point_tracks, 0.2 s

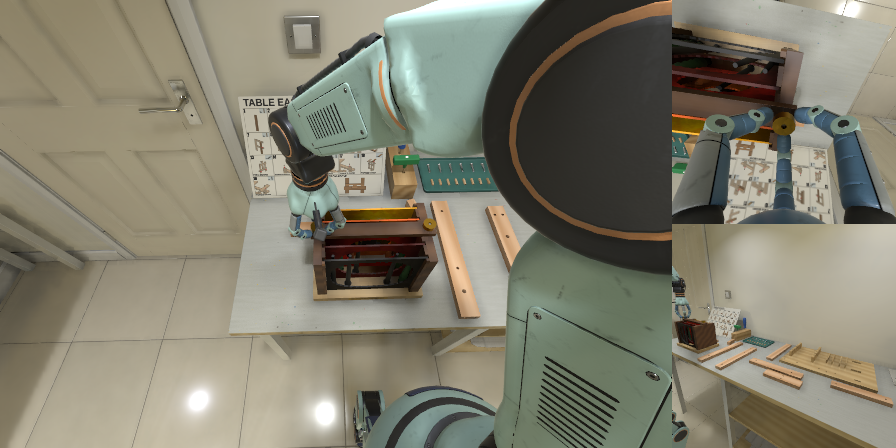R -40 5 608, 1 54 84, -94 -27 19, 29, tips 0 -23 146, 19 11 146, -20 11 147. Base. Camera 742, 0 -55 -84
0: (311.0, 188.8, 0.506)
1: (326.8, 228.4, 0.603)
2: (304.9, 222.1, 0.612)
3: (0.000, -0.023, 0.146)
4: (0.019, 0.011, 0.146)
5: (-0.020, 0.011, 0.147)
base: (0.000, 0.000, 0.000)

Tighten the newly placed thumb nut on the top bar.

0: (311.1, 188.8, 0.506)
1: (324.3, 227.7, 0.604)
2: (307.5, 222.8, 0.611)
3: (0.000, -0.017, 0.146)
4: (0.014, 0.008, 0.146)
5: (-0.014, 0.008, 0.147)
